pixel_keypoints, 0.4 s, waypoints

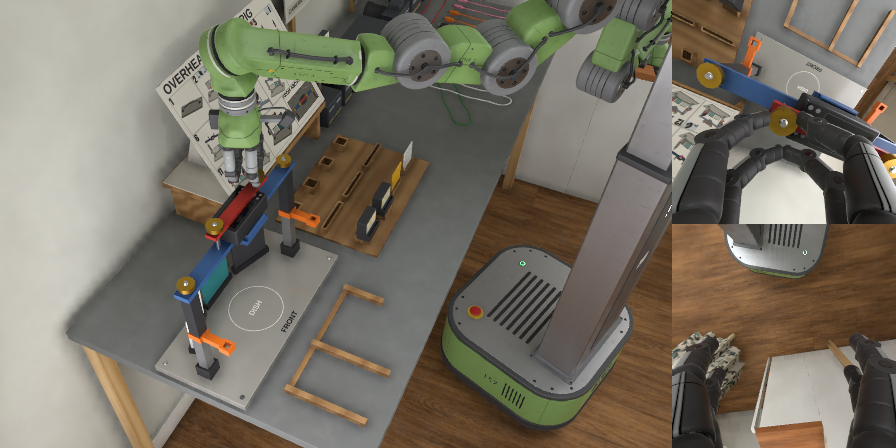R 795 -359 1783, 0 68 73, -84 -40 37, 126, tips 18 -74 147, 18 74 147, -18 74 147, -18 -74 147. L -157 -89 1186, 0 68 73, -3 73 -68, 21, tips 18 18 147, 18 -20 147, -18 -6 142, -18 5 141. Base. Camera 1133, 0 -68 -73

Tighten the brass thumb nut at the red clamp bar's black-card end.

R812238500m500500500r500500500 L406338505408424511416412500t500476489i500535483m500516491r500483491 B500500500
